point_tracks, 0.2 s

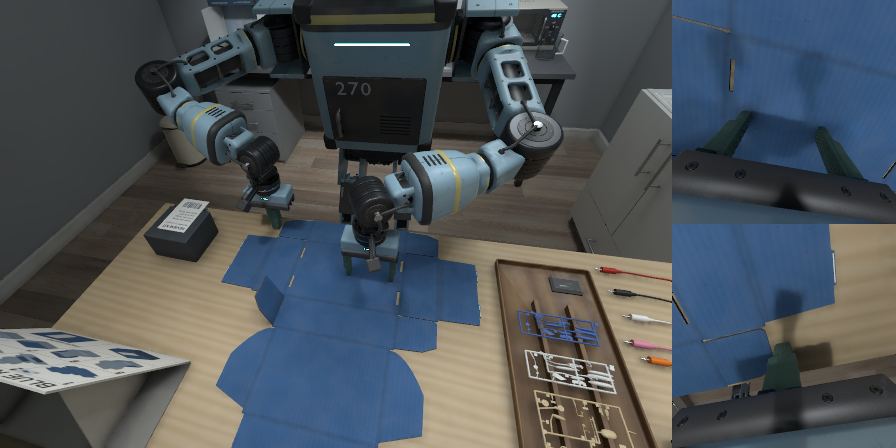R -157 0 861, 6 71 70, -97 -12 21, 0. L 75 108 724, 7 71 70, -97 -12 21, 84. Base. Camera 602, -7 -71 -70
0: (266.2, 187.0, 0.777)
1: (279.2, 223.3, 0.859)
2: (272.2, 222.4, 0.863)
10: (369.3, 234.5, 0.640)
11: (346.1, 268.1, 0.735)
12: (392.3, 275.2, 0.713)
base: (0.000, 0.000, 0.000)

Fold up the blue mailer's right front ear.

0: (268.6, 188.2, 0.777)
1: (281.5, 224.3, 0.859)
2: (274.5, 223.4, 0.863)
10: (369.4, 239.0, 0.648)
11: (346.5, 271.6, 0.743)
12: (392.2, 278.7, 0.721)
